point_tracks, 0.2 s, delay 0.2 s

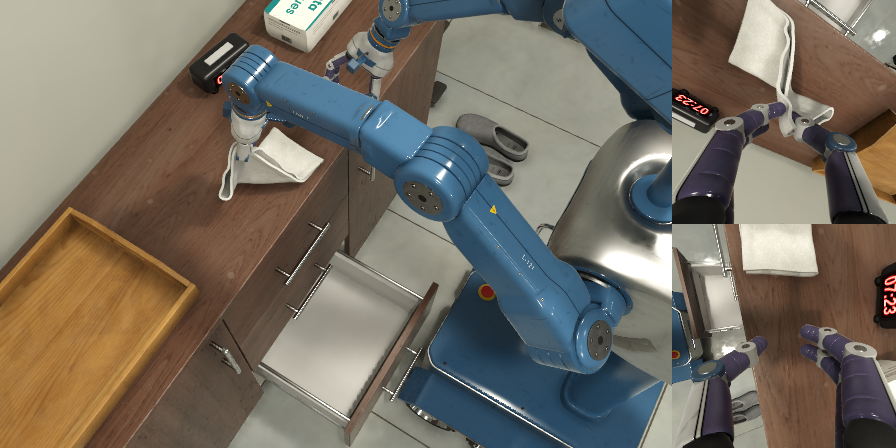R 17 -266 1321, -45 50 74, -74 -67 0, 36, tips 0 -27 145, 12 26 147, -12 26 146. L -163 -146 1180, -18 30 94, -12 94 -32, 7, tips 0 8 145, 12 -6 146, -12 -25 147. Camera 1955, -2 -44 -90
0: (372.2, 50.5, 1.232)
1: (353.4, 100.9, 1.321)
2: (333.0, 82.3, 1.321)
3: (0.000, -0.027, 0.145)
4: (0.012, 0.026, 0.147)
5: (-0.012, 0.026, 0.146)
10: (248.1, 111.8, 1.067)
11: (243.3, 148.9, 1.176)
12: (245.8, 135.6, 1.184)
13: (0.000, 0.008, 0.145)
14: (0.012, -0.006, 0.146)
15: (-0.012, -0.025, 0.147)

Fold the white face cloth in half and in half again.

0: (372.0, 50.6, 1.232)
1: (353.3, 101.0, 1.321)
2: (332.8, 82.4, 1.322)
4: (0.012, 0.027, 0.147)
5: (-0.012, 0.027, 0.146)
10: (237.0, 139.4, 1.094)
11: (237.2, 174.4, 1.202)
12: (236.8, 164.5, 1.209)
13: (0.000, 0.005, 0.144)
14: (0.012, 0.000, 0.144)
